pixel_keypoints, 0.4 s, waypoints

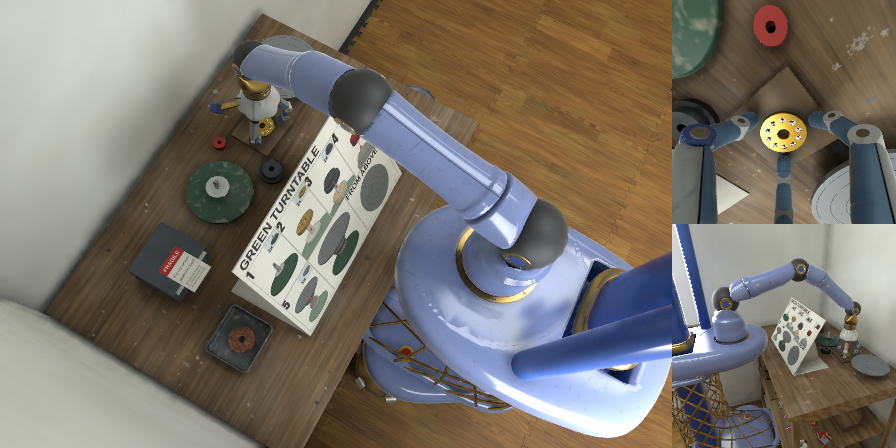R -168 -229 1338, -4 31 95, 20 -93 31, 65, tips 0 -41 147, 35 20 147, -35 20 147. Base. Camera 1231, 4 -31 -95

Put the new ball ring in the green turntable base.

R422310502423372503431330500t500508500i493496500m507496500 B500500500
